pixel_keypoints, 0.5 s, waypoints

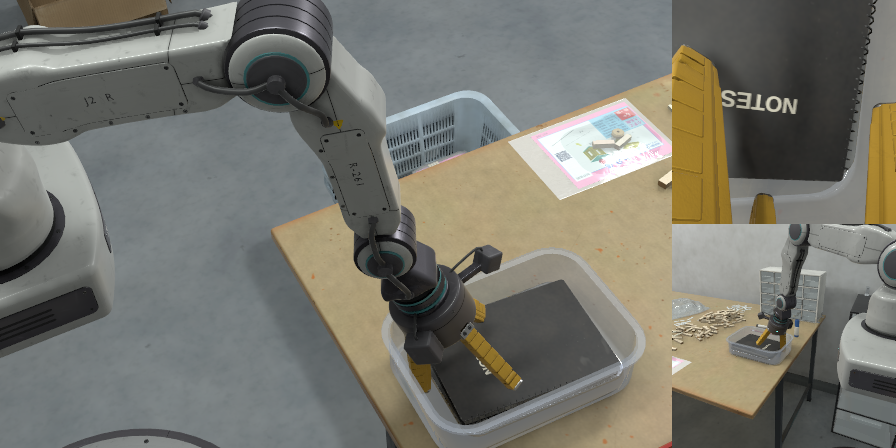R 165 169 1217, 47 62 63, 62 28 -73, 99. Camera 1054, -8 -69 -72

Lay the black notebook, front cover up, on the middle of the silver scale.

R595602484600661487675719483
